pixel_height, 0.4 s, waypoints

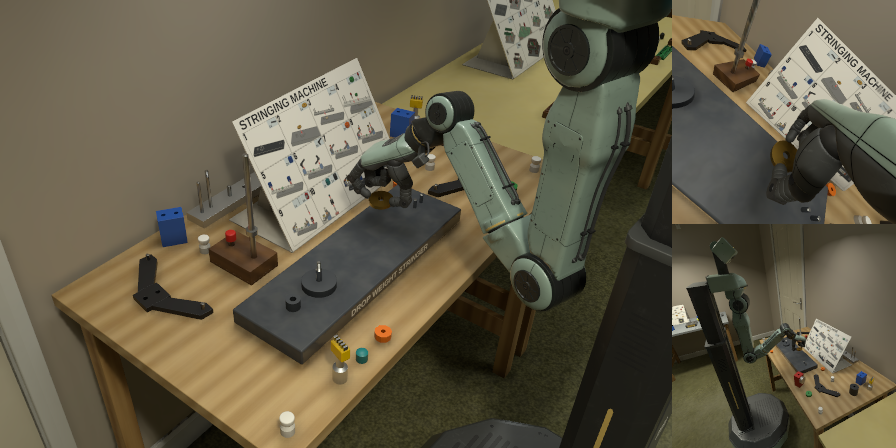R 96 787 1149, 1 100 0, -87 0 49, 27, tips 22 24 130, 22 86 131, 8 54 76, -13 51 67. Base. Camera 895, 0 59 81, 100 -1 0

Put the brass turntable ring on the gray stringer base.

R367213110500494501485t500507498i501491496m500500500r500500500 B500500500
